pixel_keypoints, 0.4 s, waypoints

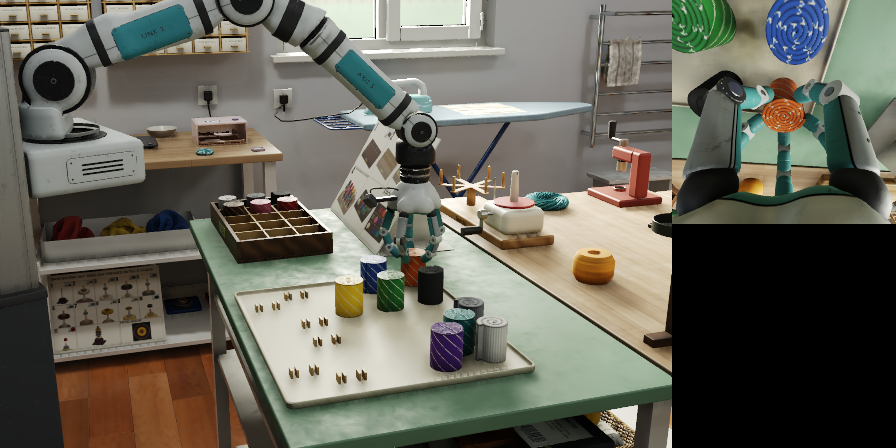R 156 57 1631, 0 96 28, 51 -25 82, 47, tips 0 -32 146, 30 -10 146, 18 25 146, -18 25 146, -30 -10 146. Base. Camera 1396, -1 -96 -28

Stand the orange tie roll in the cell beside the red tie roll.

R571403499564494502575484496t500511496i485505494m491487494r509488494l514504494 B500500500
